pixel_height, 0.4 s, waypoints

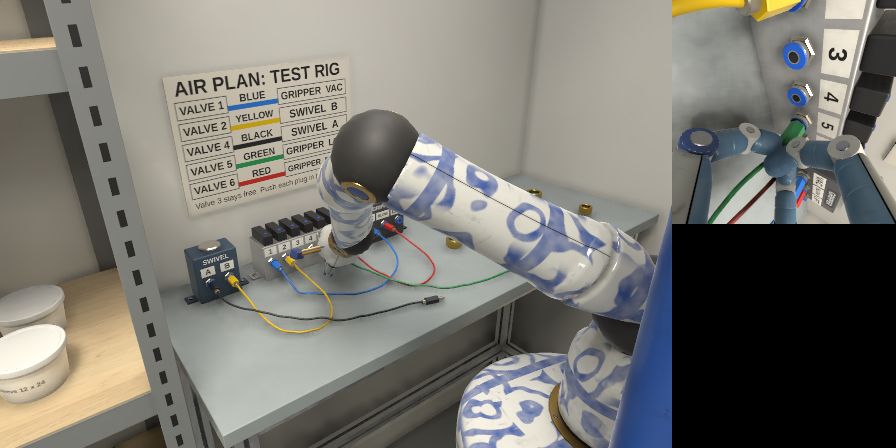R -33 488 939, -17 54 82, 30 -77 57, 5, tips 0 -11 132, -7 -4 120, -10 7 132. Base. Camera 532, -2 41 91, 100 5 0

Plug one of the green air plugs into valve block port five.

R332249045500500500495t500506497i509505510m508493497 B500500500
